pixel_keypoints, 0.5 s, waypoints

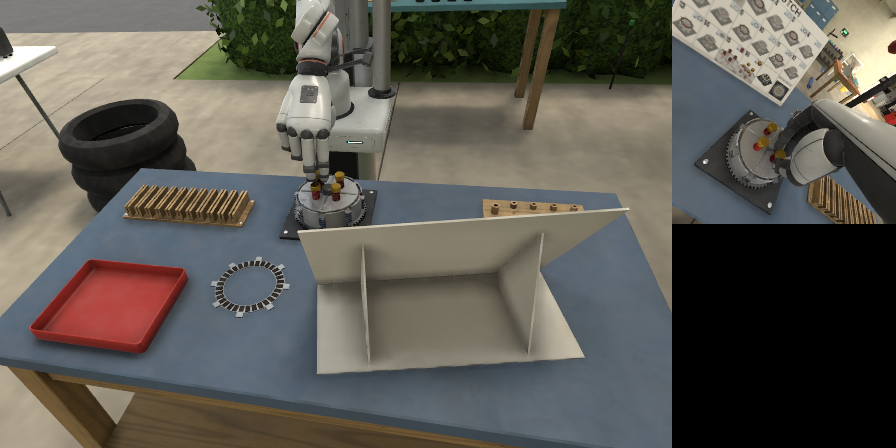R -36 -118 981, 1 78 62, -12 62 -77, 11, tips 21 51 176, 33 83 177, 9 83 177, -14 61 79, -31 60 72. Base. Camera 636, -7 -77 -64

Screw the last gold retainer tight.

R482344499486415496481422507t503511497i499495499m500495498r500500500l501500500 B500500500
